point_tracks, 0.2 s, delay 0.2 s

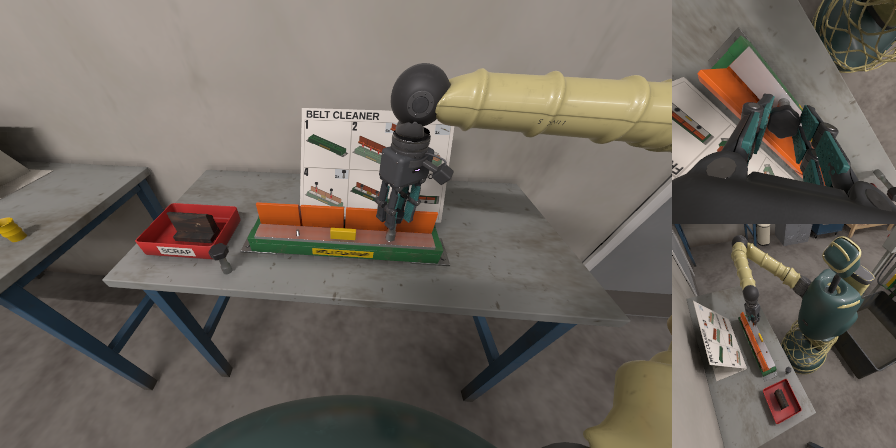R 128 -23 535, 0 74 67, -87 33 -37, 37. Camera 1286, 0 -75 -67
0: (404.9, 161.5, 0.455)
1: (404.5, 208.1, 0.546)
2: (383.8, 216.4, 0.525)

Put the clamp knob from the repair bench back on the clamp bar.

0: (404.1, 162.7, 0.456)
1: (402.6, 209.7, 0.545)
2: (385.1, 216.8, 0.527)
